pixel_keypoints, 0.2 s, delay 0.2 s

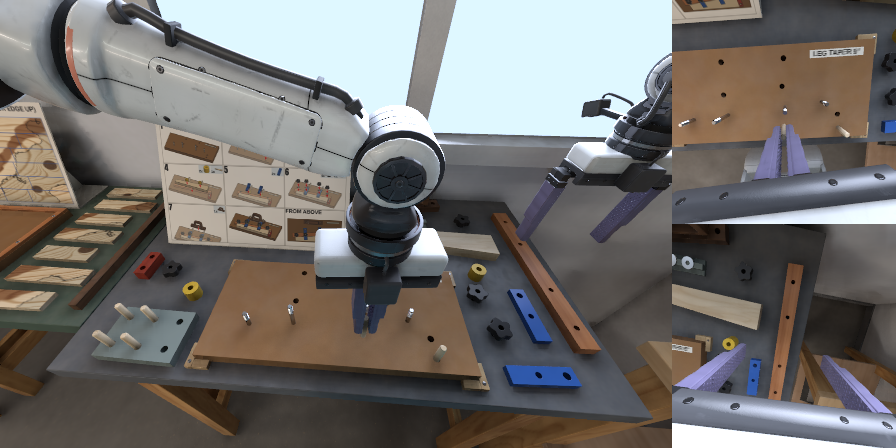R 417 17 469, 0 74 67, 100 2 -3, 128. L 42 141 366, -1 74 67, 100 -1 2, 9. Base. Camera 441, 0 -74 -67

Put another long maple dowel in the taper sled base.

R770429501683511500764514501 L621563503601639504587639504
